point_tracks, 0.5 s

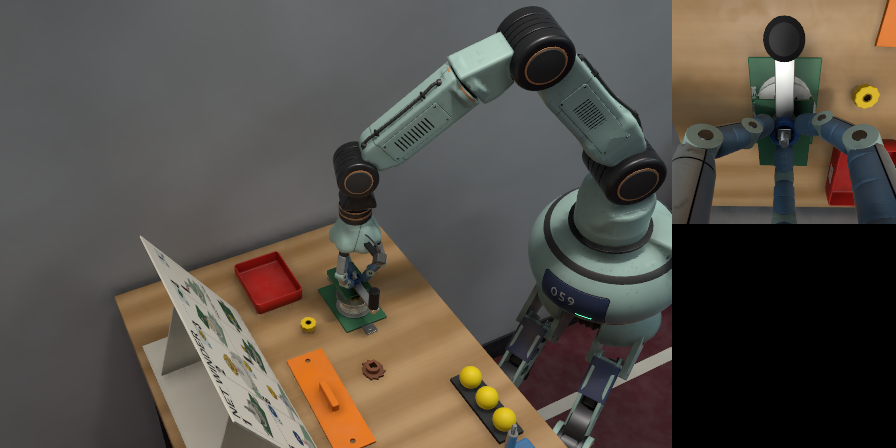R 36 98 1463, 1 76 65, -100 -2 4, 22, tips 0 -19 146, 17 10 146, -17 10 146. Base. Camera 1118, 0 -76 -65
0: (354.3, 226.7, 1.385)
1: (364.9, 274.3, 1.462)
2: (342.9, 273.8, 1.464)
3: (0.000, -0.019, 0.146)
4: (0.017, 0.010, 0.146)
5: (-0.017, 0.010, 0.146)
base: (0.000, 0.000, 0.000)

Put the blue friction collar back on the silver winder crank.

0: (354.2, 227.0, 1.385)
1: (368.8, 274.6, 1.462)
2: (338.9, 273.9, 1.464)
3: (0.000, -0.026, 0.146)
4: (0.023, 0.013, 0.147)
5: (-0.023, 0.013, 0.147)
